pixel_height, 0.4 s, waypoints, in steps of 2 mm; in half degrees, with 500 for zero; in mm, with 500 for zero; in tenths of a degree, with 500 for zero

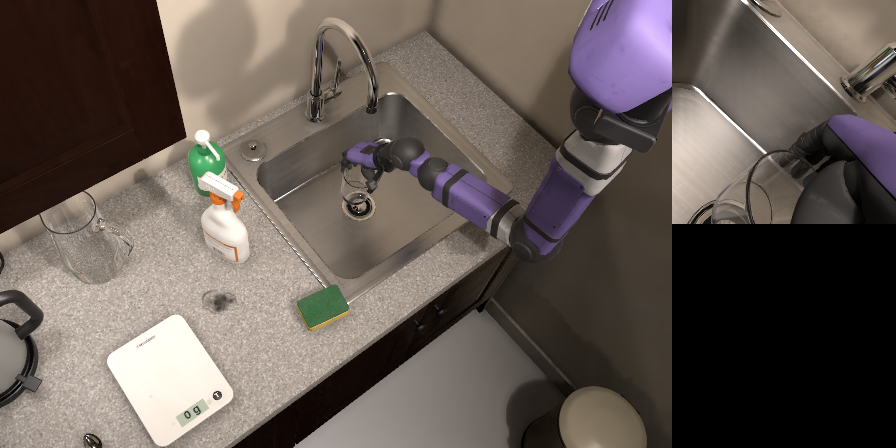R 136 1318 903, 0 100 0, -69 0 72, 70, tips 15 3 123, 22 89 122, 4 88 123, -12 83 120, -27 85 106. Base. Camera 2180, 5 86 50, 100 -6 0

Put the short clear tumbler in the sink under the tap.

R356185410500501500485t503538493i499476500m500492500r500500500l500500500
